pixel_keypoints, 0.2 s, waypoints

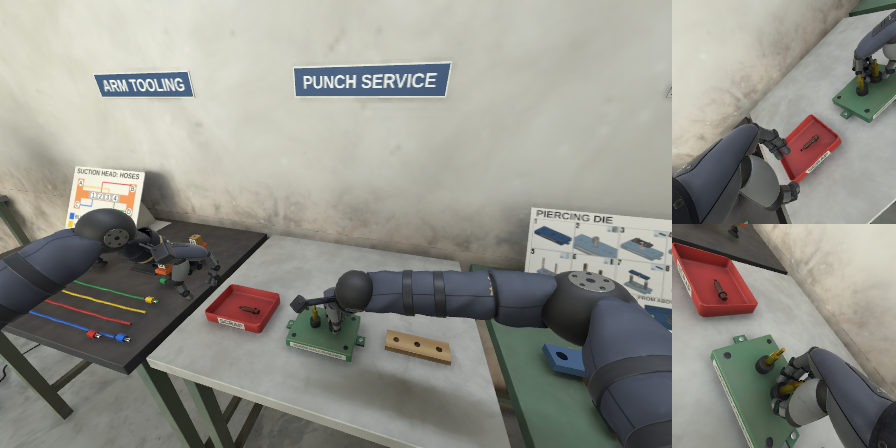R -5 250 613, 0 89 45, -25 -43 87, 20, tips 15 30 124, 22 65 126, 4 64 125, -12 58 122, -27 60 109. L -311 144 561, 0 89 46, -43 41 -80, 40, tips 15 -19 124, 24 -74 125, 6 -75 126, -10 -40 66, -21 -39 60. Base. Camera 549, 0 -89 -46

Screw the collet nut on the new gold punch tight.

R497591503496652514498640493t501513497i499492498m501495498r500501500l500500500 L350526500354603505374582495t500500500i500500500m500500500r500499499l500500500 B500500499
